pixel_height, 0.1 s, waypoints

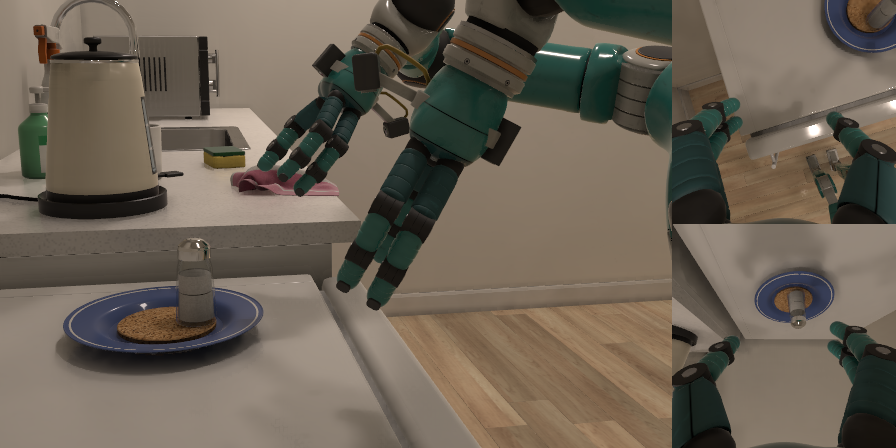R -57 122 816, -64 74 -22, 33 0 -95, 100, tips 0 -59 146, 12 58 147, -12 58 147. L 31 150 543, -46 89 2, 17 6 98, 95, tips 0 57 145, 12 -55 146, -12 -56 147. Camera 286, 0 22 98, 100 0 0

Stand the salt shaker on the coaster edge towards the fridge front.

R288155174500500500510t500495500i500504500m500504500 L377259136500500500501t500500500i500500500m500499500
